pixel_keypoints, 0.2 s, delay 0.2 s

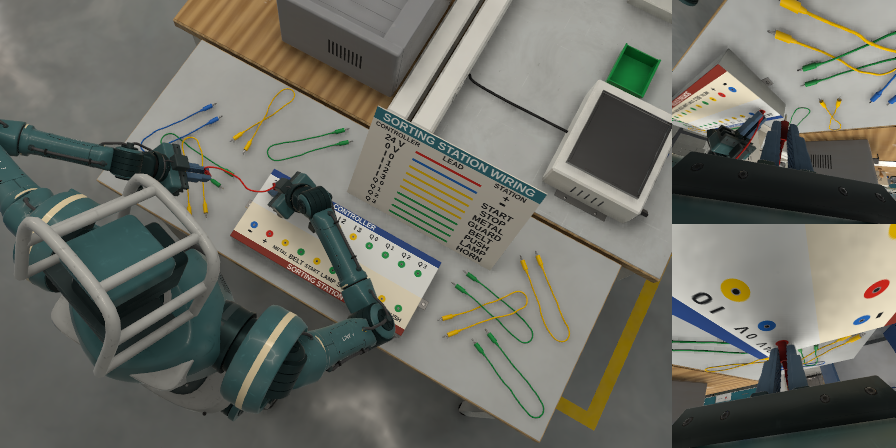R -153 -85 1526, -51 -17 85, -63 74 -23, 10. L -316 -119 1446, 61 5 79, -27 -92 27, 11. Base. Camera 1511, 1 -28 -96

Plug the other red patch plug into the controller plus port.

R460457499442443498436452500 L326415500367419499369430501 B500500500
